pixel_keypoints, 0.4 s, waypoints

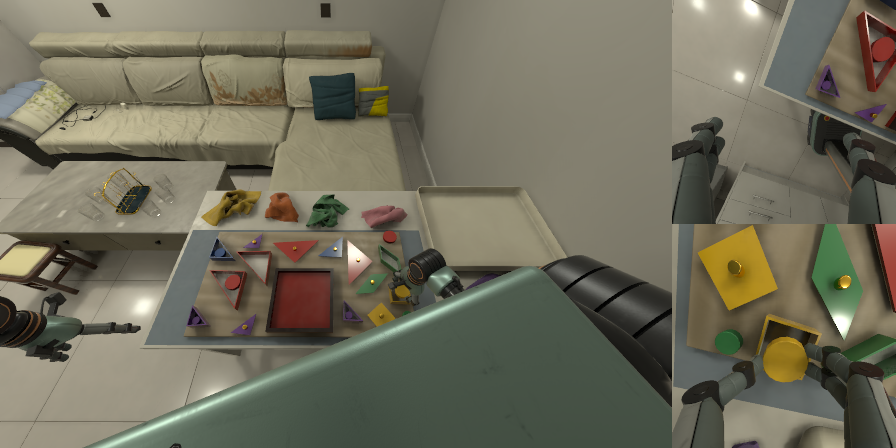R 238 234 789, -1 54 84, -33 -80 50, 41, tips 0 -29 145, 12 29 147, -12 29 146. L -573 281 540, 0 56 83, 94 -28 19, 126, tips 0 75 145, 12 -74 147, -12 -74 147. Base. Head -20 56. Camera 1635, 0 -56 -83

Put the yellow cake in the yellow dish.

R575583510568608514562589504t500510498i500492498m500492498 L210660501 B500500500
